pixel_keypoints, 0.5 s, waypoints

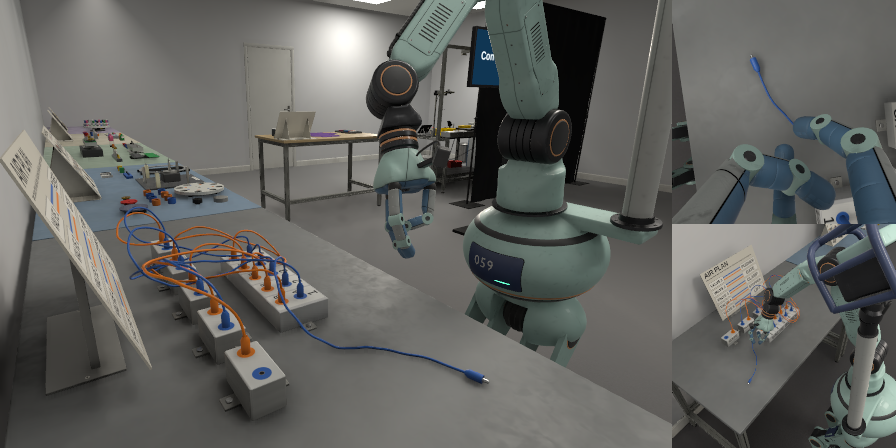R 117 36 612, 12 99 -12, -99 12 5, 26, tips 0 28 102, 15 9 147, -15 9 147. Base. Camera 390, 1 -95 -30

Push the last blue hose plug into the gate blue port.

R572530483624630448599644494t500500500i500500500m500500499 B500500500
